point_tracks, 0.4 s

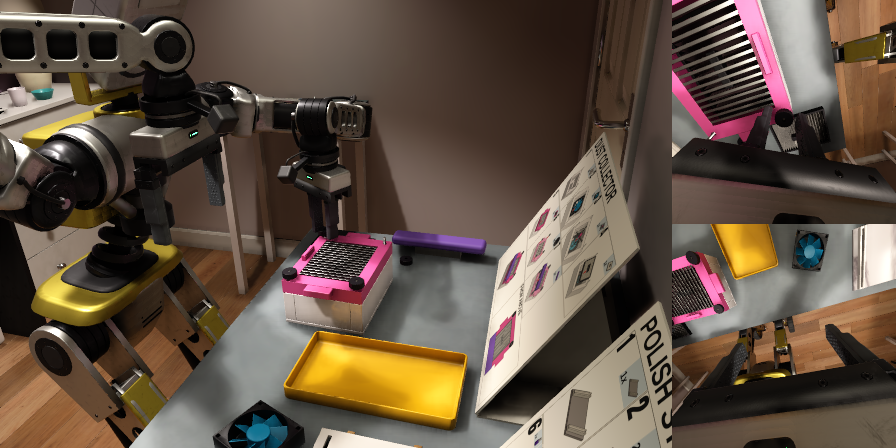R -184 -12 725, 6 90 43, -36 42 -83, 110. L -20 8 1047, 6 90 43, -62 -30 72, 33. Base. Camera 1351, -6 -90 -43
0: (173.3, 120.8, 0.673)
1: (217.5, 194.2, 0.779)
2: (158.1, 235.5, 0.670)
10: (319.3, 165.6, 0.996)
11: (315.2, 223.0, 1.066)
12: (332.8, 231.9, 1.028)
base: (0.000, 0.000, 0.000)

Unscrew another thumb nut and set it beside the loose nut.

10: (319.4, 165.7, 0.996)
11: (316.6, 223.7, 1.063)
12: (331.5, 231.2, 1.031)
